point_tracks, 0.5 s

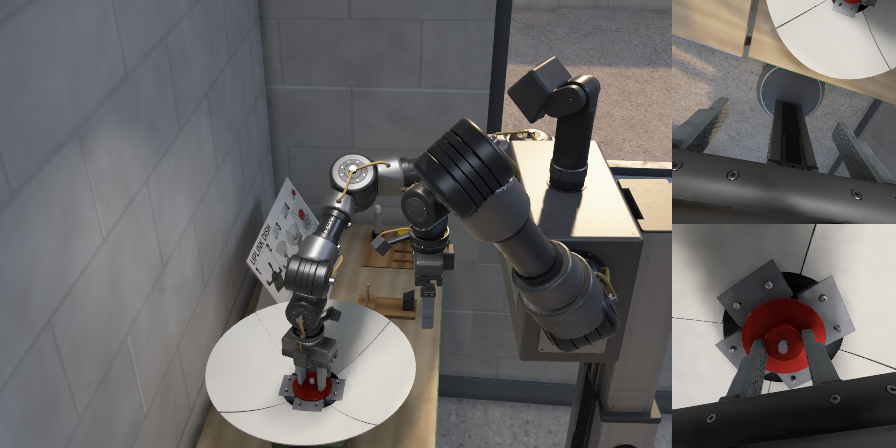R -53 343 1711, 4 84 54, 90 21 -39, 38. L 162 137 1409, 3 84 54, 6 -54 84, 110. Base. Camera 1351, -3 -84 -54
0: (307.8, 338.0, 1.646)
1: (299.1, 376.1, 1.722)
2: (322.7, 383.8, 1.699)
10: (427.1, 244.1, 1.344)
11: (424.0, 277.6, 1.463)
12: (426.5, 322.6, 1.354)
base: (0.000, 0.000, 0.000)

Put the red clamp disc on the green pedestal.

0: (307.9, 335.0, 1.642)
1: (296.8, 372.6, 1.720)
2: (325.3, 381.8, 1.693)
10: (427.1, 244.0, 1.344)
11: (424.0, 277.5, 1.464)
12: (426.4, 322.5, 1.355)
